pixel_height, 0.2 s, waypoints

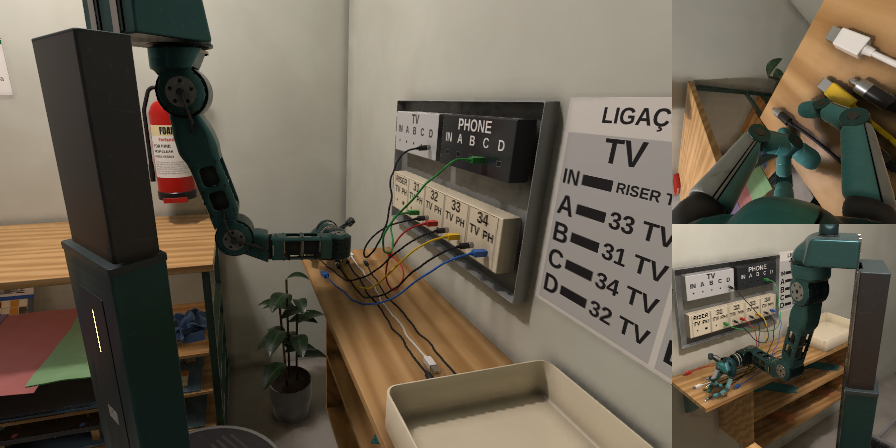R -44 465 1180, -18 67 72, 15 74 -65, 38, tips 0 30 105, 24 14 149, -21 12 152. Base. Camera 493, 0 30 95, 100 -1 0

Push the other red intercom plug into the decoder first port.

R325245046511523504491t500500500i492495502m505497500 B500500500
